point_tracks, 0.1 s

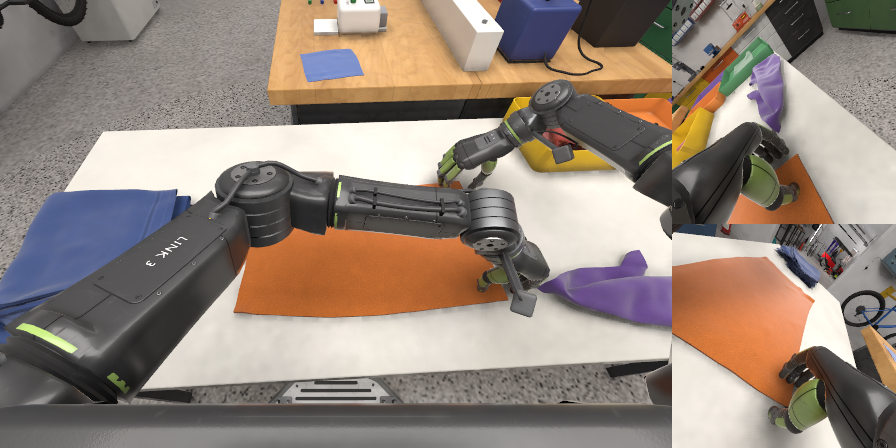R 286 -87 657, -2 57 82, -100 3 -5, 42, tips 15 18 125, 21 76 125, 4 75 125, -13 76 122, -28 78 109. L 298 114 518, 0 57 82, -100 4 -3, 43, tips 15 -18 124, 21 -75 126, 4 -76 125, -13 -76 122, -28 -78 109. Base. Head 0 55. Camera 508, 0 -57 -82
0: (481.8, 143.9, 0.559)
1: (471.9, 185.1, 0.658)
2: (445.7, 185.8, 0.656)
3: (0.015, 0.018, 0.125)
4: (0.021, 0.076, 0.125)
5: (0.004, 0.075, 0.125)
6: (-0.013, 0.076, 0.122)
7: (-0.028, 0.078, 0.109)
10: (537.0, 254.0, 0.420)
11: (481.6, 286.3, 0.517)
12: (515.3, 284.7, 0.519)
13: (0.015, -0.018, 0.124)
14: (0.021, -0.075, 0.126)
15: (0.004, -0.076, 0.125)
16: (-0.013, -0.076, 0.122)
17: (-0.028, -0.078, 0.109)
base: (0.000, 0.000, 0.000)
head: (-0.001, 0.961)

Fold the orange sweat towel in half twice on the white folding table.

0: (481.2, 144.8, 0.561)
1: (471.4, 185.8, 0.660)
2: (445.3, 186.5, 0.658)
3: (0.015, 0.019, 0.125)
10: (536.1, 254.8, 0.421)
11: (481.1, 286.8, 0.519)
12: (514.6, 285.2, 0.521)
14: (0.021, -0.076, 0.126)
